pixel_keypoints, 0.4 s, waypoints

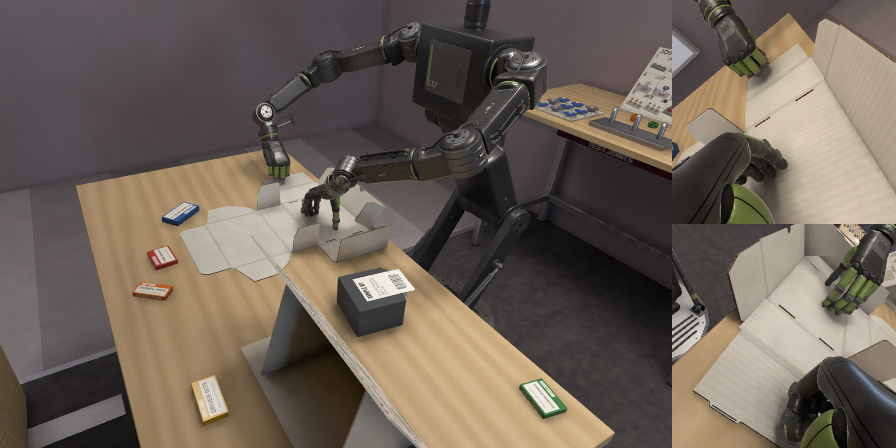R -184 -147 1588, -6 82 56, 49 52 -70, 6, tips 16 16 107, 20 31 83, 6 43 74, -10 40 66, -22 39 59. L -33 -18 1362, -4 84 54, 63 44 -64, 80, tips 15 3 124, 21 -93 126, 4 -91 124, -12 -95 122, -28 -95 107. Base. Camera 729, 3 -85 -53

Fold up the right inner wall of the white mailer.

R447392495445438495448443495t500500499i500500500m500500500r500500500l500500499 L491443506499508508480487504t501497501i500499500m500498501r500500500l500500499 B500500500
